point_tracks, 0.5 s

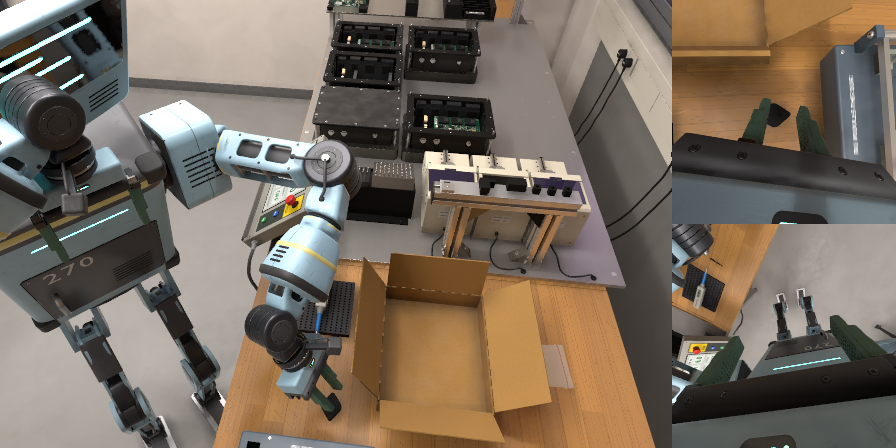R -341 13 725, 0 69 73, -79 45 -43, 110. L -9 328 945, 49 72 49, -37 68 -63, 34. Camera 1851, 0 -69 -73
0: (71.4, 169.5, 0.637)
1: (144.9, 212.6, 0.752)
2: (57.4, 252.8, 0.697)
10: (297.2, 357.0, 0.887)
11: (324.9, 406.8, 0.928)
12: (335.5, 381.5, 0.963)

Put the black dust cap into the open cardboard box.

0: (71.5, 169.6, 0.637)
1: (144.9, 212.7, 0.752)
2: (57.5, 252.9, 0.697)
10: (297.9, 362.2, 0.900)
11: (325.1, 410.0, 0.943)
12: (334.7, 387.4, 0.974)
